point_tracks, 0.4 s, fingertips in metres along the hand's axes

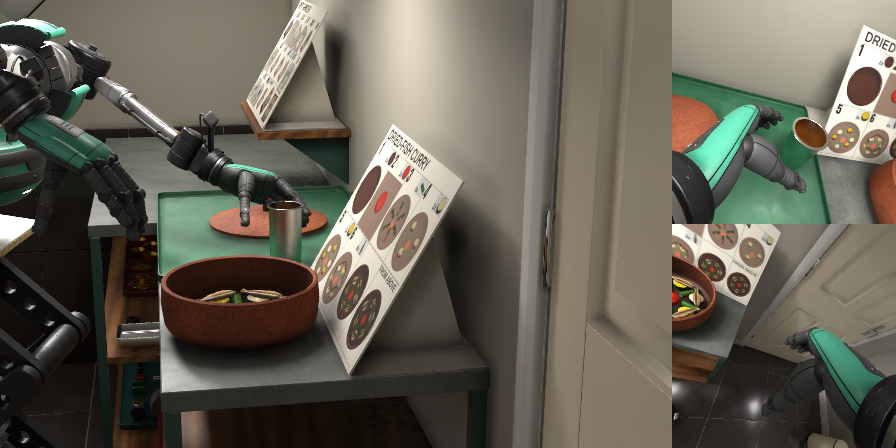R -289 1 1243, 1 96 27, 100 2 -9, 96, tips 15 -12 123, 21 106 124, 4 106 125, -13 107 122, -28 104 102. L -108 -13 1899, 37 76 -54, -89 11 -45, 96, tips 15 12 123, 21 -106 124, 4 -106 125, -13 -107 122, -28 -104 102. Base. Camera 582, 0 -96 -27
0: (80.0, 122.3, 1.211)
1: (39.3, 223.2, 1.248)
2: (136.2, 224.7, 1.237)
3 thumb: (0.015, -0.012, 0.123)
4 index: (0.021, 0.106, 0.124)
5 middle: (0.004, 0.106, 0.125)
6 ring: (-0.013, 0.107, 0.122)
7 little: (-0.028, 0.104, 0.102)
10: (252.5, 166.7, 1.964)
11: (244.4, 219.6, 1.873)
12: (303.8, 212.3, 1.925)
13 thumb: (0.015, 0.012, 0.123)
14 index: (0.021, -0.106, 0.124)
15 middle: (0.004, -0.106, 0.125)
16 ring: (-0.013, -0.107, 0.122)
17 little: (-0.028, -0.104, 0.102)
base: (0.000, 0.000, 0.000)

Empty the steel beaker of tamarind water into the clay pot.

0: (80.4, 122.6, 1.211)
1: (39.6, 223.5, 1.248)
2: (136.5, 225.1, 1.238)
10: (260.4, 176.1, 1.940)
11: (256.5, 229.6, 1.853)
12: (308.8, 222.9, 1.899)
13 thumb: (0.015, 0.001, 0.124)
14 index: (0.021, -0.094, 0.125)
15 middle: (0.004, -0.098, 0.125)
16 ring: (-0.013, -0.096, 0.122)
17 little: (-0.028, -0.096, 0.107)
